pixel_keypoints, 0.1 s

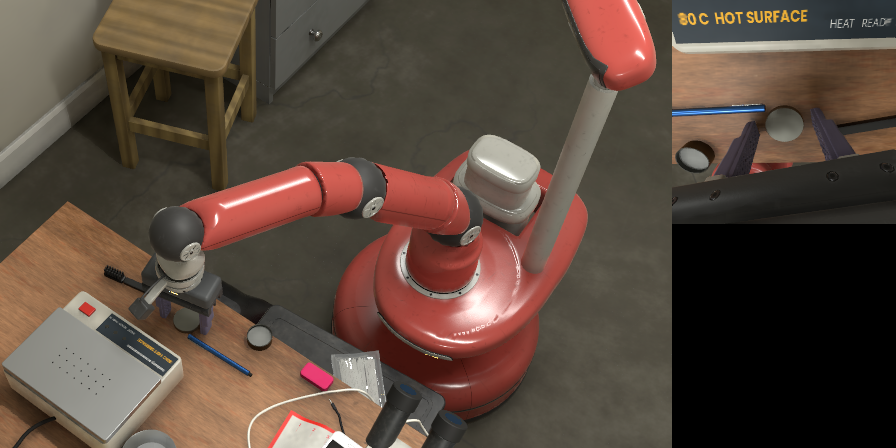R -235 146 1587, -6 59 80, -92 -35 19, 60. Camera 1413, 6 -57 -82

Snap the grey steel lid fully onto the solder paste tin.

R346576502372654502328626502
